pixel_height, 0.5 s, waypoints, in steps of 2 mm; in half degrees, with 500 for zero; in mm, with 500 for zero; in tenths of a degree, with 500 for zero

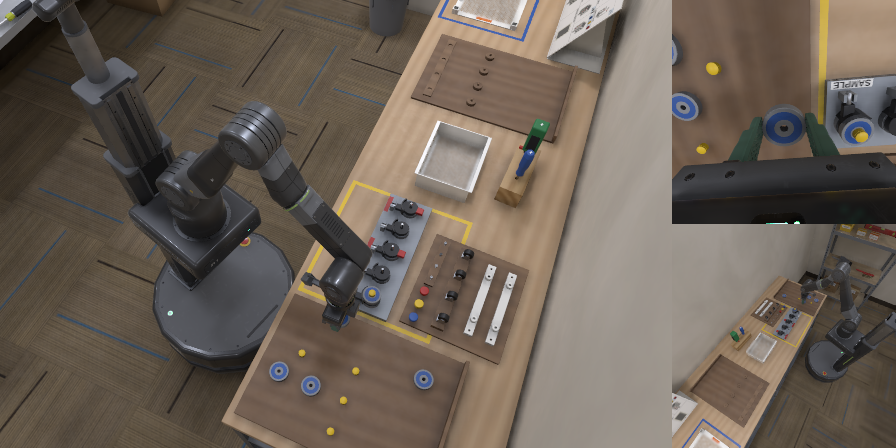R 14 1308 490, 0 100 0, 40 0 92, 49. Base. Camera 2189, 0 86 50, 100 0 0

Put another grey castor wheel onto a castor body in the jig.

R375254443500500500487 B500500500
